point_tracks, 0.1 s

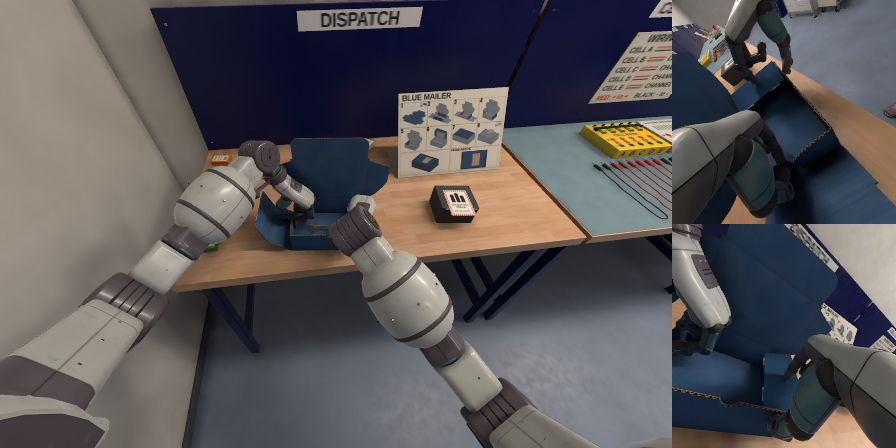R 69 7 803, 7 44 89, 28 -87 40, 42, tips 21 15 153, 22 102 155, 9 54 90. L -131 -16 889, -20 58 79, -98 -11 -17, 0, tips 25 -44 133, 28 -64 135, 9 -56 79. Base. Camera 694, 0 -65 -76
0: (358.2, 205.1, 0.696)
1: (355.5, 234.7, 0.791)
2: (360.7, 216.3, 0.816)
3: (0.021, 0.015, 0.153)
4: (0.022, 0.102, 0.155)
5: (0.009, 0.054, 0.090)
10: (298.5, 193.5, 0.795)
11: (292.0, 217.7, 0.887)
12: (298.1, 218.4, 0.891)
13: (0.025, -0.044, 0.133)
14: (0.028, -0.064, 0.135)
15: (0.009, -0.056, 0.079)
base: (0.000, 0.000, 0.000)

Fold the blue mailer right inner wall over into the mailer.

0: (358.5, 205.7, 0.700)
1: (355.7, 235.3, 0.794)
2: (360.7, 217.5, 0.820)
3: (0.021, 0.016, 0.153)
4: (0.022, 0.100, 0.155)
10: (298.9, 194.1, 0.798)
11: (292.0, 218.2, 0.891)
12: (298.1, 218.9, 0.894)
13: (0.026, -0.061, 0.124)
14: (0.031, -0.049, 0.126)
15: (0.009, -0.056, 0.078)
